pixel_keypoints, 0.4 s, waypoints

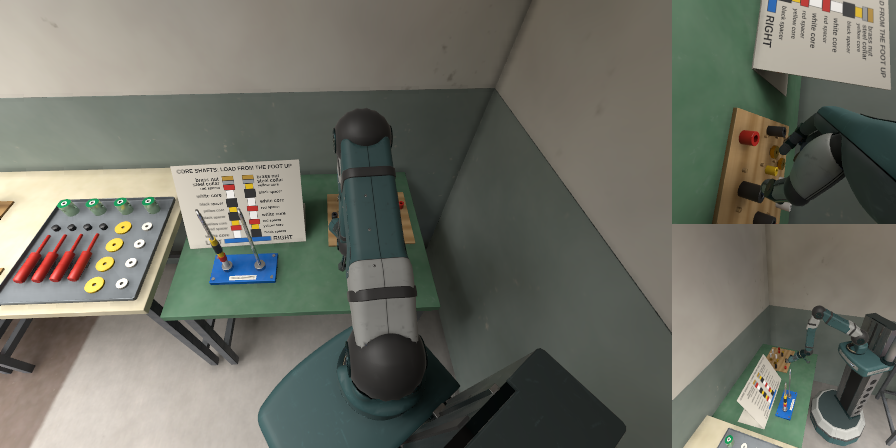R 44 27 1042, 45 12 89, -71 -55 44, 24, tips 15 20 124, 15 74 125, 6 43 74. Base. Head -36 52. Camera 1645, 0 -62 -78

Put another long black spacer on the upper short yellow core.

R511492546529504540523496537t500500500i500500500m500500500 B500500500
